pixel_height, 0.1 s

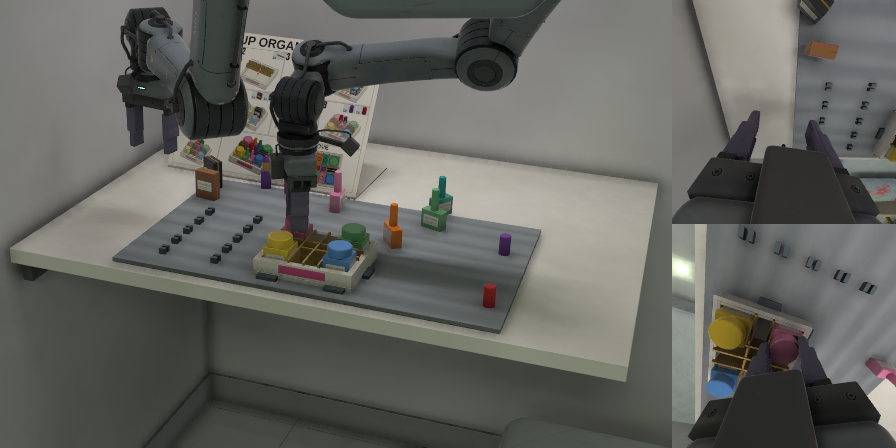R -46 695 1607, 0 100 0, -19 0 98, 40. L -313 624 1773, 0 100 0, 87 0 -49, 66. Base. Camera 767, 1 40 92, 100 -3 0

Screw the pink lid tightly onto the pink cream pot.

R296217072500500500516 B500500500
